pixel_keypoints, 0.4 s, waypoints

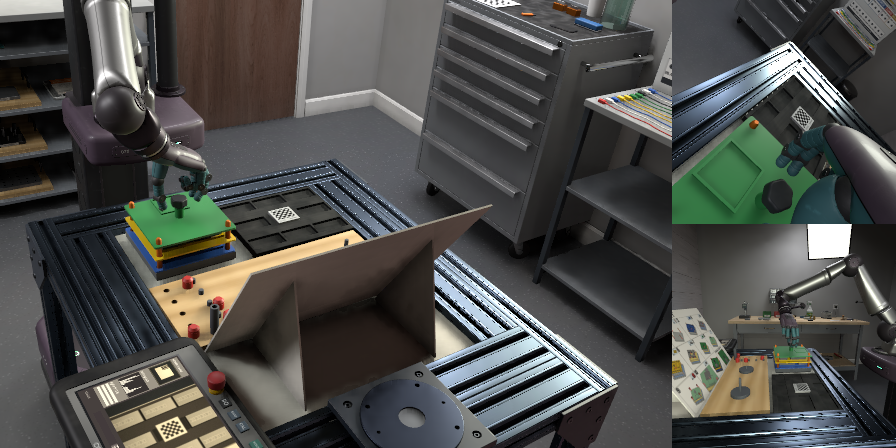R -293 -49 1305, -9 85 53, 71 -31 63, 55, tips 15 12 124, 24 82 125, 6 81 125, -10 40 66, -22 39 60. Base. Camera 1643, 9 -84 -53

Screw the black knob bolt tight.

R342375499335477492351446508t500499500i500501500m500500500r500500500l500500499 B500500500
